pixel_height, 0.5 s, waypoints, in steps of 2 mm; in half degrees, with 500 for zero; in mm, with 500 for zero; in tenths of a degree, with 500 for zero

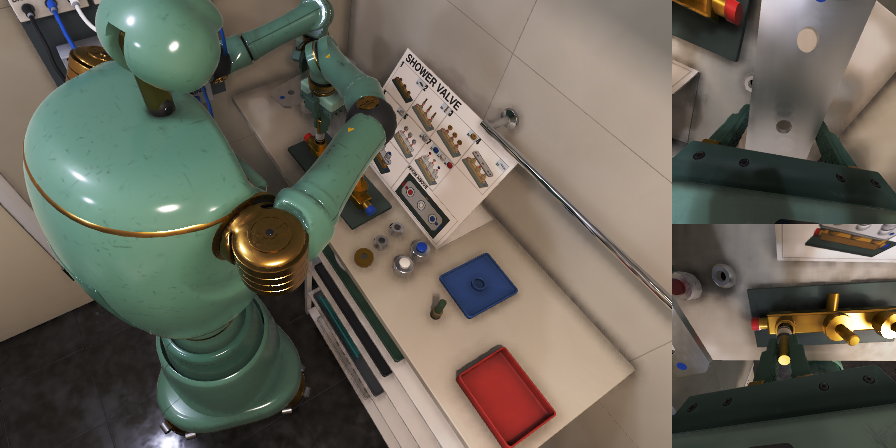R 7 839 859, 0 100 0, 70 0 -71, 15. L -14 854 1051, 0 100 0, -70 0 72, 84. Base. Camera 1762, 5 84 55, 100 -6 0

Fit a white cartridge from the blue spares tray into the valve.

R321126459500500500485 L314080454500500500490 B500500500
